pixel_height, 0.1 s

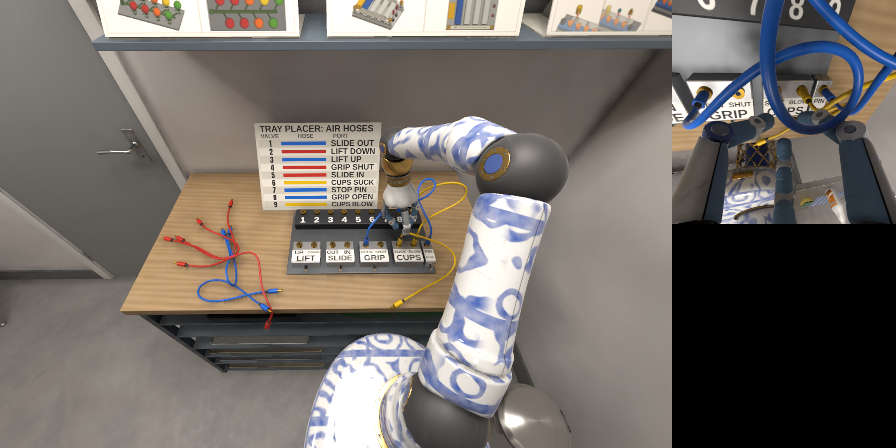R 193 601 496, 22 95 -20, 87 -28 -40, 28, tips 0 -21 147, 21 13 147, -18 11 146. Base. Head 0 50. Camera 734, 0 77 64, 100 0 0

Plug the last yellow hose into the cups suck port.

R402224139500500500499t500500500i500499500m500500500 B500500500
